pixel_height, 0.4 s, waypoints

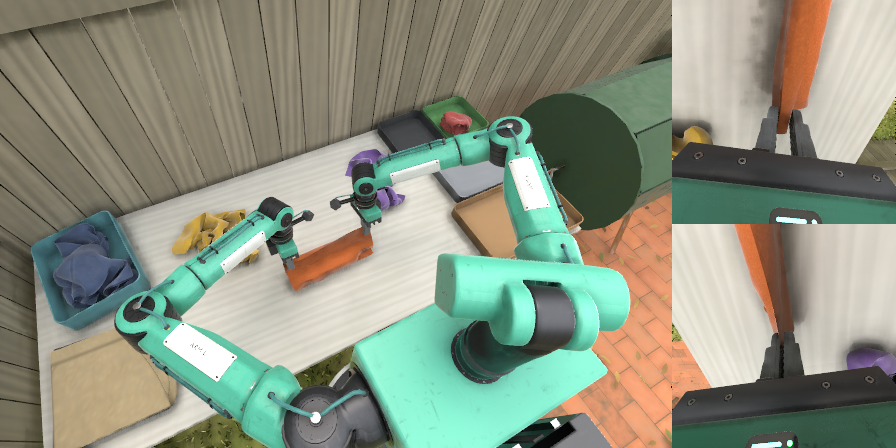R 114 971 590, 10 98 -19, -43 21 88, 2. L -121 971 471, 9 98 -19, 43 -21 -88, 15. Base. Camera 1067, 2 85 53, 100 -2 0

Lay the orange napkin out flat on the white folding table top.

R357225050477500489501 L283254051478500489493 B500500500
